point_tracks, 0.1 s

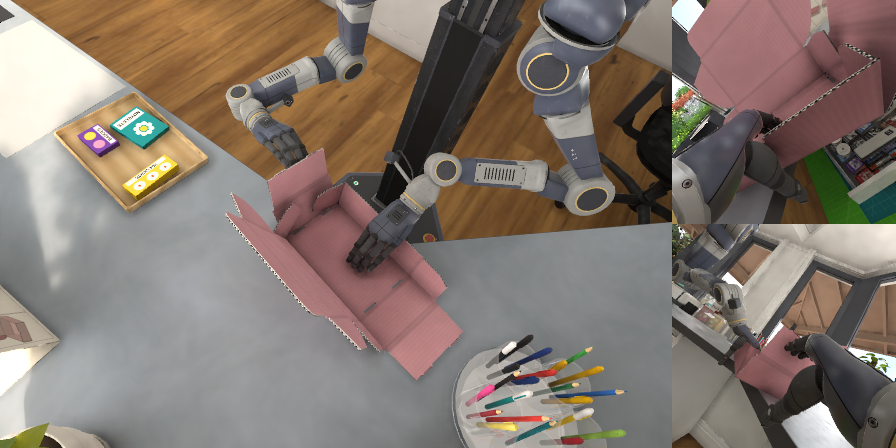R -86 -129 931, 43 89 13, 39 -5 -92, 96, tips 15 -12 123, 21 106 124, 3 106 125, -13 107 121, -28 104 102. L 74 55 917, -30 64 71, 65 -40 64, 96, tips 15 12 123, 21 -106 124, 4 -107 125, -12 -106 121, -28 -103 103. Base. Camera 1554, 11 -51 -86
0: (274.1, 118.6, 0.916)
1: (290.5, 171.2, 0.985)
2: (305.9, 162.0, 0.878)
3: (0.015, -0.012, 0.123)
4: (0.021, 0.106, 0.124)
5: (0.003, 0.106, 0.125)
6: (-0.013, 0.107, 0.121)
7: (-0.028, 0.104, 0.102)
10: (388.4, 212.2, 0.832)
11: (382.6, 236.2, 0.955)
12: (351.7, 258.9, 0.880)
13: (0.015, 0.012, 0.123)
14: (0.021, -0.106, 0.124)
15: (0.004, -0.107, 0.125)
16: (-0.012, -0.106, 0.121)
17: (-0.028, -0.103, 0.103)
base: (0.000, 0.000, 0.000)

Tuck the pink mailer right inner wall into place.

0: (273.7, 120.9, 0.887)
1: (289.7, 173.2, 0.965)
2: (308.3, 167.3, 0.861)
3: (0.015, -0.012, 0.124)
5: (0.004, 0.106, 0.126)
10: (387.0, 215.5, 0.839)
11: (382.2, 237.8, 0.961)
12: (352.8, 260.3, 0.895)
15: (0.005, -0.090, 0.128)
17: (-0.028, -0.104, 0.103)
